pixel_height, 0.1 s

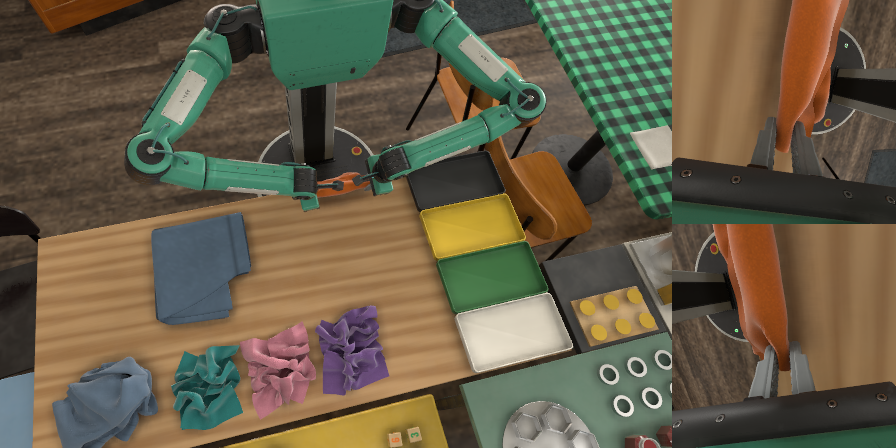R -37 1237 645, 7 95 30, 23 28 -93, 13. L 138 1238 692, -26 94 21, -23 -28 93, 16. Base. Camera 1293, 3 91 41, 100 -3 0

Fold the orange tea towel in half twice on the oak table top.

R311200055494500498496 L368187055494500498495 B500500500
